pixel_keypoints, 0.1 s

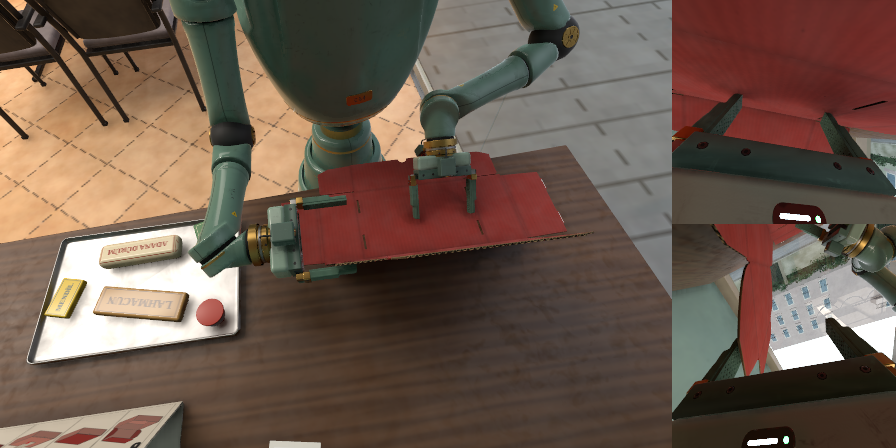R 14 16 579, 99 -13 2, -12 -92 37, 110. L 237 -30 772, 10 98 18, 99 -11 0, 110. Base. Camera 1482, -5 -50 -86

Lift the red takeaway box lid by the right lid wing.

R435532497514575499503465496 L603400508634476511577486511
